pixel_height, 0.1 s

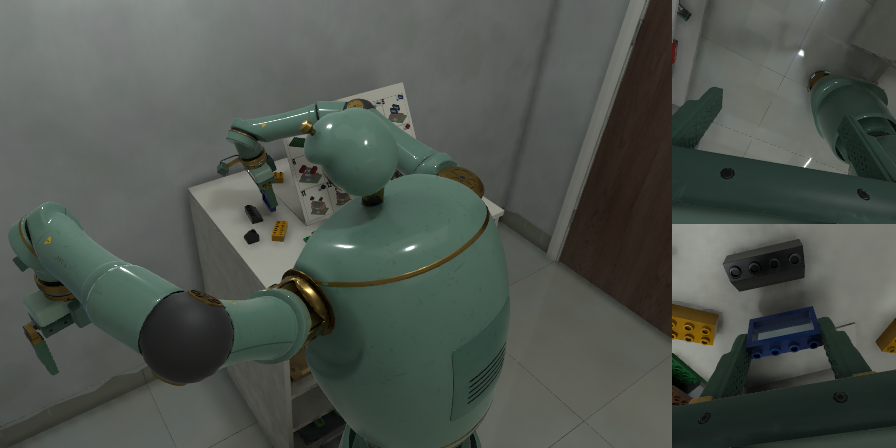R -170 871 1249, 22 97 13, -46 -1 89, 63. L -366 672 563, 0 100 0, 68 0 73, 110. Base. Camera 926, 1 61 79, 100 -2 0

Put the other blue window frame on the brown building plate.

R264196078500471503490 L089342254500500500500 B500500500
